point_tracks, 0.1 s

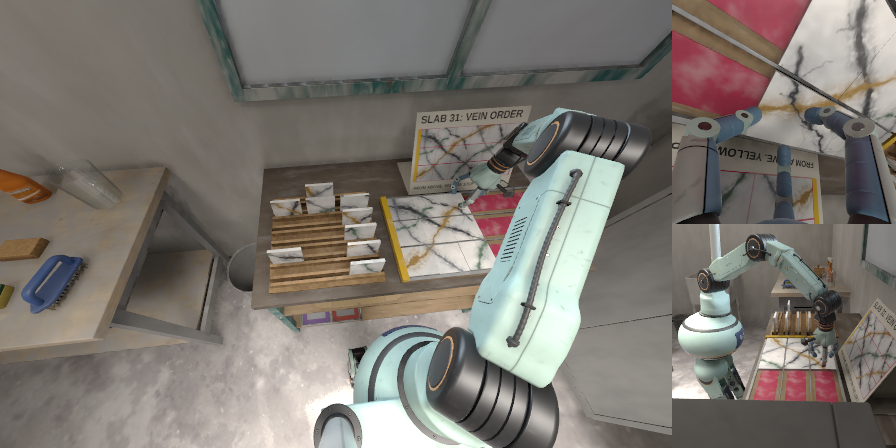R 467 -96 829, -24 55 80, -97 -4 -26, 55, tips 0 -37 146, 30 17 146, -30 17 146. Base. Head -6 57. Camera 710, 0 -54 -84
0: (486.7, 173.4, 0.732)
1: (469.5, 197.7, 0.838)
2: (452.9, 196.2, 0.819)
3: (0.000, -0.037, 0.146)
4: (0.030, 0.017, 0.146)
5: (-0.030, 0.017, 0.146)
base: (0.000, 0.000, 0.000)
head: (-0.099, 1.001)

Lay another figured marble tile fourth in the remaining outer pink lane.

0: (483.4, 170.7, 0.723)
1: (465.8, 195.7, 0.827)
2: (450.7, 193.8, 0.813)
3: (0.000, -0.033, 0.147)
4: (0.027, 0.016, 0.147)
5: (-0.028, 0.016, 0.147)
head: (-0.096, 1.001)
